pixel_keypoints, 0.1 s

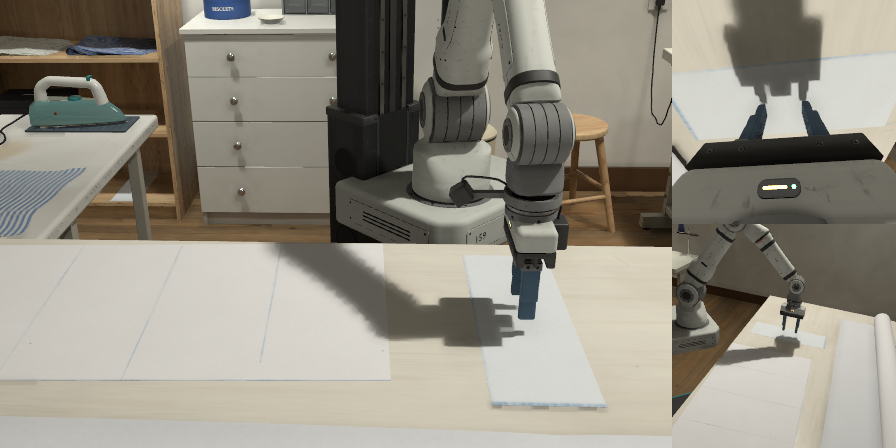R 243 96 994, 2 90 43, 6 -43 90, 50. Camera 1428, -2 -90 -43

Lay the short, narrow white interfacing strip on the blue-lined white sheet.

R692490503
